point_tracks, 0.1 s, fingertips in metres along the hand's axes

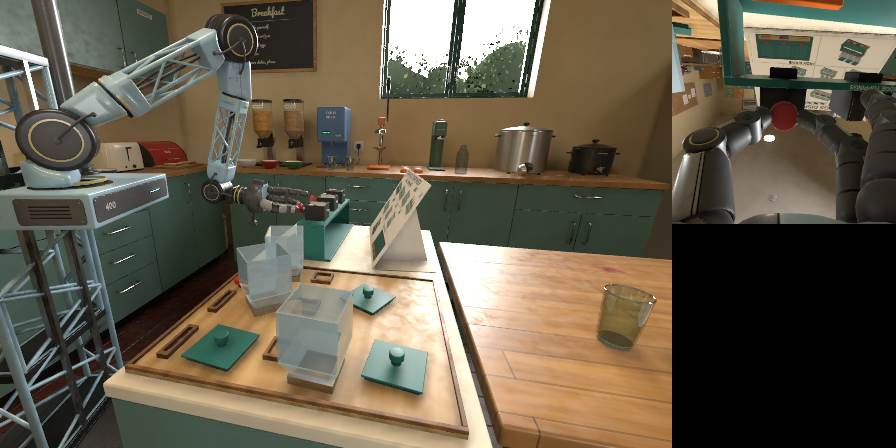R -139 -57 1022, 97 22 -8, 14 -27 95, 28, tips 0 -26 175, 30 95 176, 0 25 177, -30 95 176. Base. Camera 394, 1 -96 -28
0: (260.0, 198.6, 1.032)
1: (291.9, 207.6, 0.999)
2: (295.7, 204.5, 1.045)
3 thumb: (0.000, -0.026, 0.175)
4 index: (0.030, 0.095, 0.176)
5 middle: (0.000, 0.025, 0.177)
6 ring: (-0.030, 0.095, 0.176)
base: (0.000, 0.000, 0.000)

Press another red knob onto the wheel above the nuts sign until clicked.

0: (261.8, 199.0, 1.032)
1: (294.4, 207.5, 1.006)
2: (297.0, 205.3, 1.038)
3 thumb: (0.000, -0.001, 0.166)
5 middle: (0.000, -0.013, 0.160)
